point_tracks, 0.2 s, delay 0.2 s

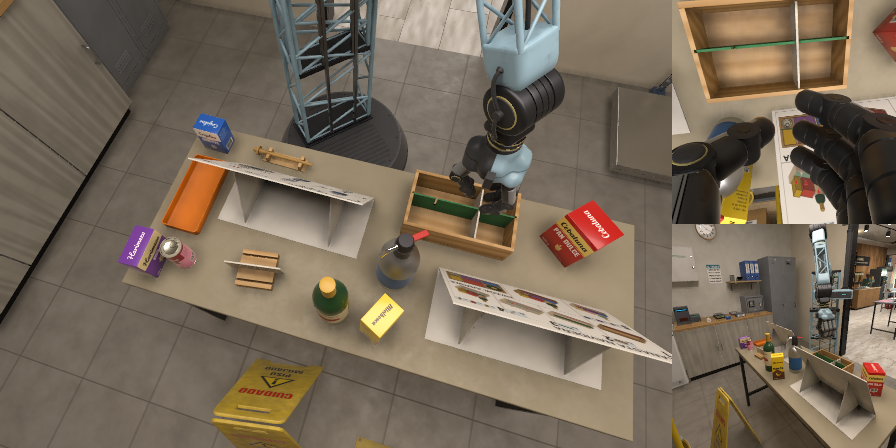R 308 -67 808, 12 42 90, 90 33 -28, 16, tips 0 -21 176, 30 18 178, 0 18 178, -30 18 178. Camera 1003, -4 -38 -92
0: (494.1, 159.1, 0.700)
1: (471.3, 188.9, 0.813)
2: (488.2, 194.0, 0.803)
3: (0.000, -0.021, 0.176)
4: (0.030, 0.018, 0.178)
5: (0.000, 0.018, 0.178)
6: (-0.030, 0.018, 0.178)

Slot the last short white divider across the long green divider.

0: (440.1, 156.2, 0.655)
1: (423.8, 186.8, 0.769)
2: (438.6, 196.1, 0.756)
3: (0.000, -0.020, 0.175)
